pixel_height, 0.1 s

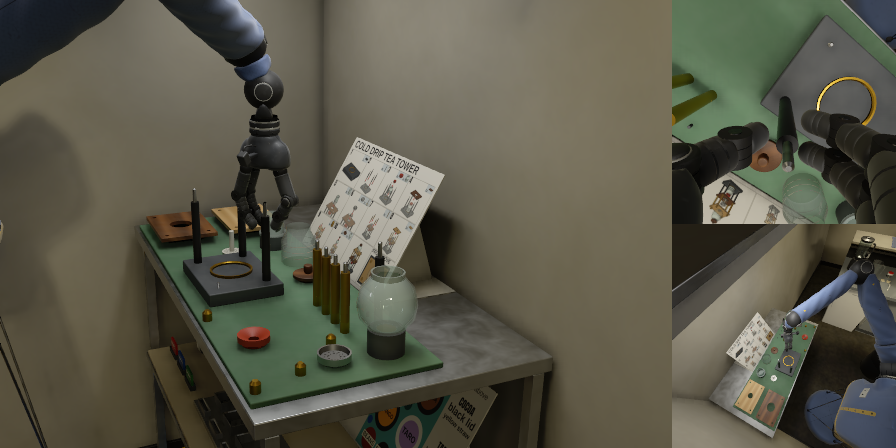R -140 469 1486, -1 100 0, -85 -1 52, 26, tips 0 -24 176, 15 24 178, -15 24 178. Base. Camera 643, 0 31 95, 100 -1 0

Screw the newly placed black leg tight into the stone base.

R266218174500452500501t500500500i500500500m500500500 B500500500
